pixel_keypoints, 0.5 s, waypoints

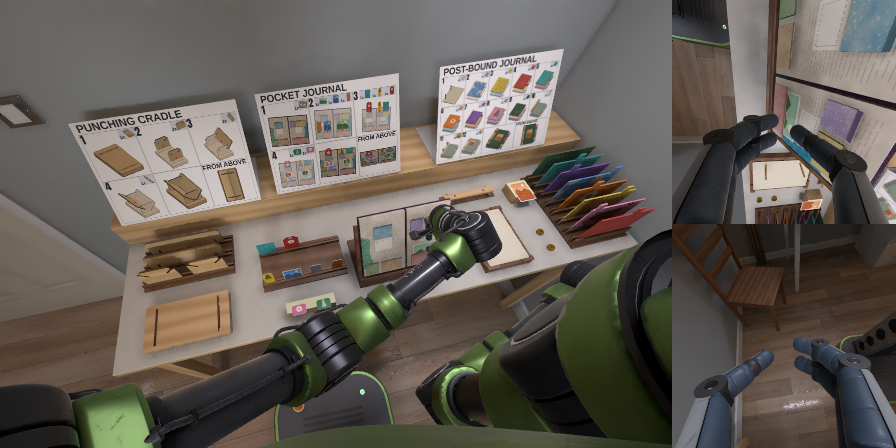R 587 317 632, 13 96 23, -99 15 -5, 21, tips 0 -20 145, 12 18 147, -12 18 146. L 253 47 799, 4 39 92, -24 -89 39, 13, tips 0 16 146, 12 -14 147, -12 -15 147. Base. Camera 1704, 0 -53 -85

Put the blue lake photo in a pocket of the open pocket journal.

R783649500t500500500i500500500m500500500 L523518496520540493524561483t500502500i500497500m500498500 B500500500
